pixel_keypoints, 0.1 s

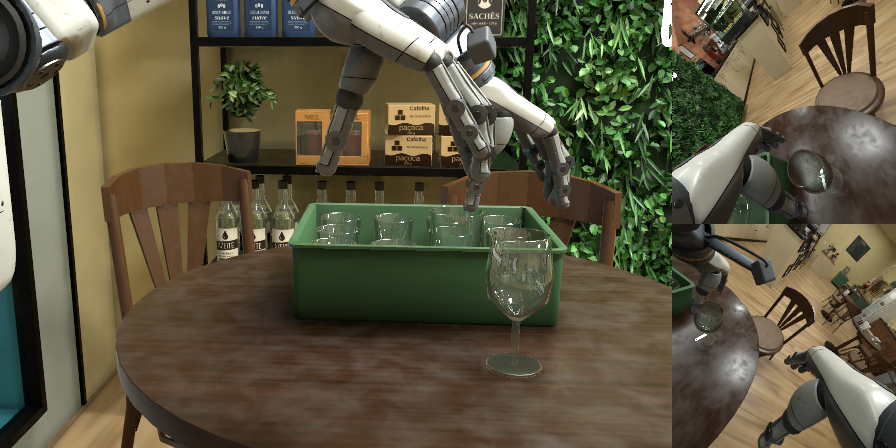R 52 -49 578, 0 97 23, 100 2 -8, 96, tips 15 -12 123, 21 106 124, 4 106 125, -13 107 122, -28 104 102. L 203 -29 813, 0 97 26, -98 5 -19, 91, tips 15 6 124, 21 -100 126, 4 -100 126, -13 -100 122, -28 -100 105. Camera 1109, 0 -97 -23

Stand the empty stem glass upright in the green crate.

R567173500 L688308496637474485725467495i500500500m500500500r500500500l500500500
